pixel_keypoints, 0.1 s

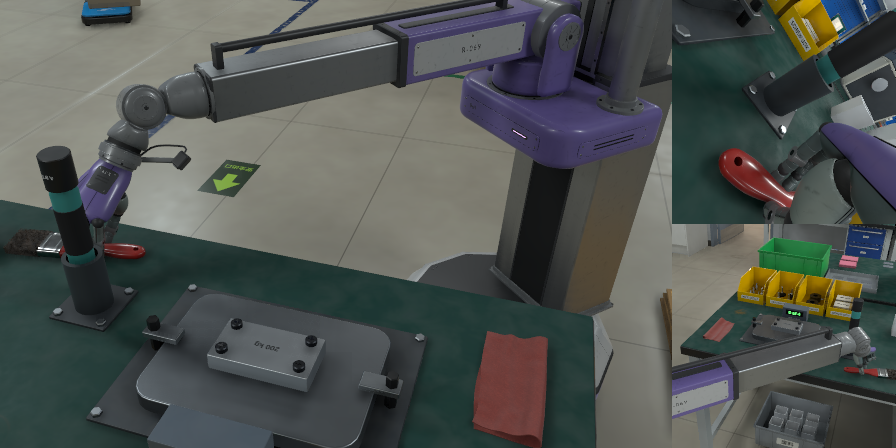R -374 34 1031, -28 75 60, -30 53 -79, 18, tips 15 28 122, 24 61 123, 6 62 123, -8 30 73, -17 31 64. Camera 1425, 1 -83 -56

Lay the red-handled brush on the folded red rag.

R270442500269525494261537506t502522492i498489497m500489495r500499496l501499496
